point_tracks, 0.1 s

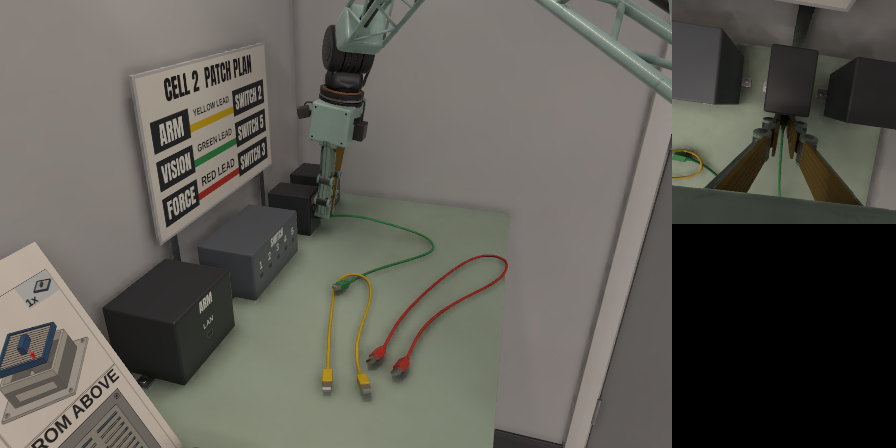R -24 -40 1156, -14 87 47, 32 -41 86, 13. Base. Camera 525, 0 -90 -43
0: (331.6, 154.7, 1.100)
1: (321.5, 207.9, 1.142)
2: (326.5, 202.3, 1.171)
base: (0.000, 0.000, 0.000)

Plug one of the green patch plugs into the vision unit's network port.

0: (331.9, 156.0, 1.100)
1: (321.3, 208.2, 1.146)
2: (325.4, 203.6, 1.169)
base: (0.000, 0.000, 0.001)
